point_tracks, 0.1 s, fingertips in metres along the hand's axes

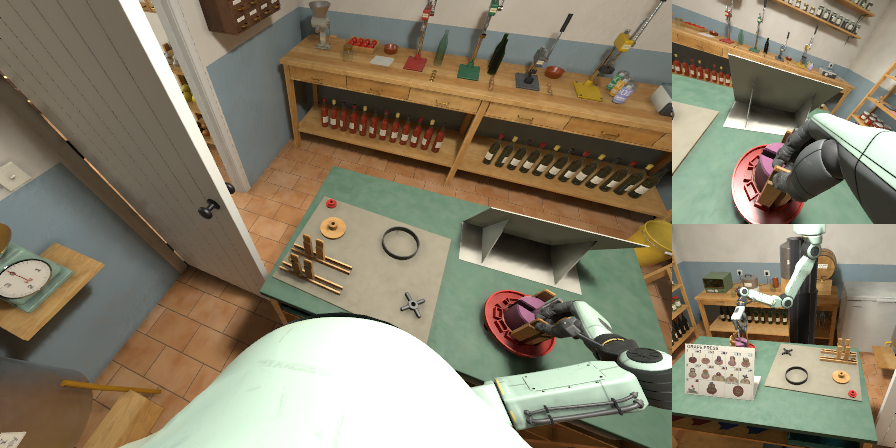R 544 259 684, -19 42 89, 69 -59 43, 3, tips 19 44 148, 31 66 150, 7 68 149, -13 52 68. Base. Camera 895, 0 -60 -80
0: (591.8, 317.6, 0.577)
1: (541.4, 325.3, 0.679)
2: (544.5, 318.7, 0.689)
3 thumb: (0.019, 0.044, 0.148)
4 index: (0.031, 0.066, 0.150)
5 middle: (0.007, 0.068, 0.149)
6 ring: (-0.013, 0.052, 0.068)
base: (0.000, 0.000, 0.000)

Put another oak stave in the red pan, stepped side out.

0: (592.0, 318.0, 0.578)
1: (541.7, 324.5, 0.681)
2: (544.5, 318.9, 0.689)
3 thumb: (0.023, 0.069, 0.139)
4 index: (0.028, 0.053, 0.145)
5 middle: (0.007, 0.057, 0.145)
